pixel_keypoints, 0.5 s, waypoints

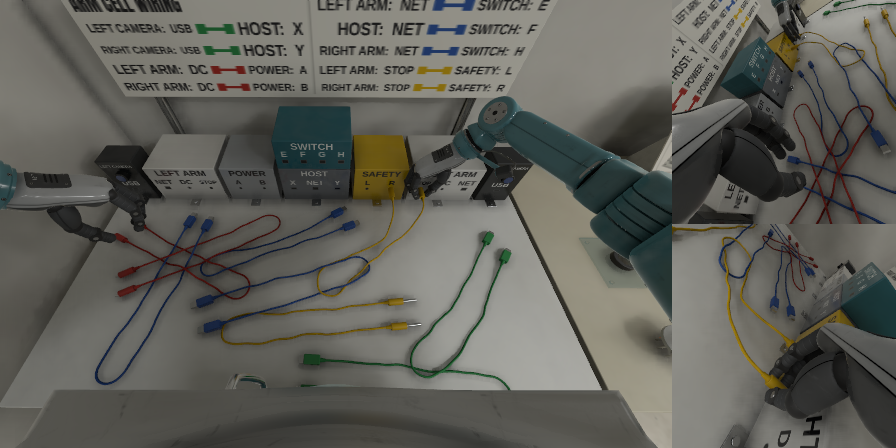R 213 -79 658, 0 53 85, -100 1 0, 9, tips 16 34 124, 24 58 125, 6 58 125. L -361 9 447, 0 57 82, -77 53 -36, 27, tips 15 -26 124, 24 -68 125, 6 -68 125. Base. Head 0 55. Camera 545, 0 -57 -82

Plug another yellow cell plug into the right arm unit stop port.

R626387370615449389594448393t500492500i500509500m501510500 L226431500270519498303494502t500501500i500499500m500500500 B500500500
